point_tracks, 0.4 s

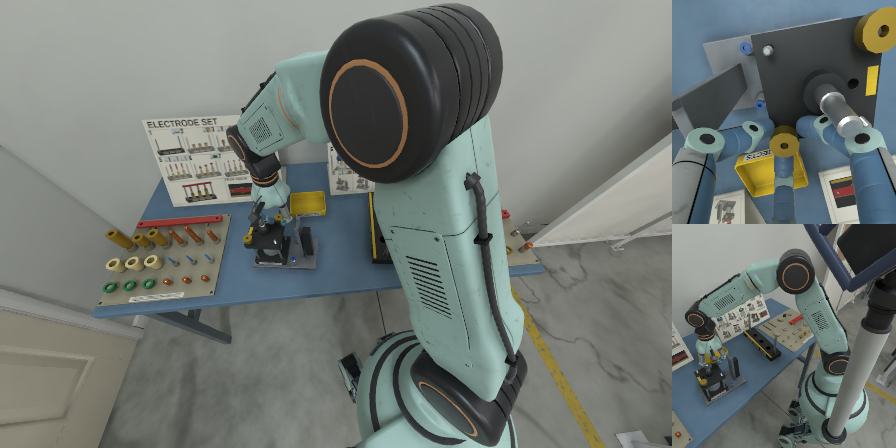R -163 -17 641, -1 59 81, -75 -54 39, 24, tips 0 -18 147, 18 10 147, -18 10 147. Base. Head -24 54. Camera 1520, 0 -58 -81
0: (268.2, 187.1, 0.544)
1: (283.0, 221.3, 0.632)
2: (273.0, 213.1, 0.649)
3: (0.000, -0.018, 0.147)
4: (0.018, 0.010, 0.147)
5: (-0.018, 0.010, 0.147)
base: (0.000, 0.000, 0.000)
head: (-0.419, 0.948)

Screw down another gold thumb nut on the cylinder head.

0: (268.0, 187.2, 0.544)
1: (280.8, 219.6, 0.636)
2: (275.2, 214.9, 0.646)
3: (0.000, -0.006, 0.142)
4: (0.005, 0.003, 0.141)
5: (-0.006, 0.003, 0.141)
